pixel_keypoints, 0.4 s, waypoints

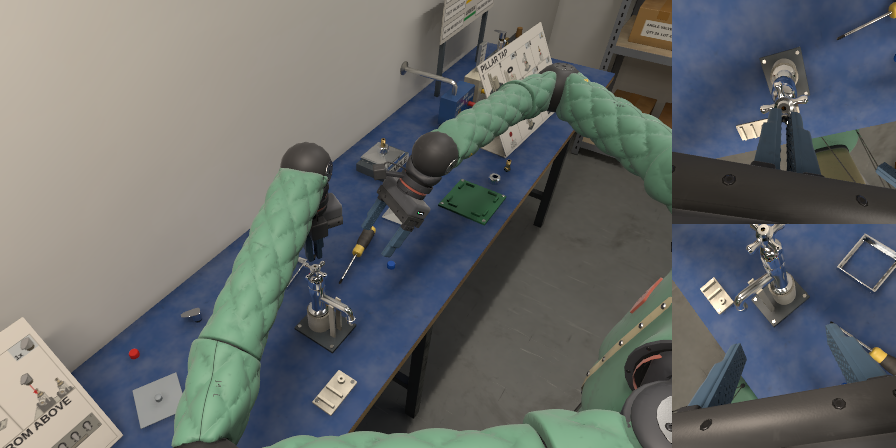R 87 28 1062, -49 78 39, -41 -61 68, 80. L -44 57 1009, 3 73 68, 91 -31 29, 7. Base. Camera 965, -3 -73 -68

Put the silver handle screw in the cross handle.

R572450500 L474476505482541504473547506 B500500500
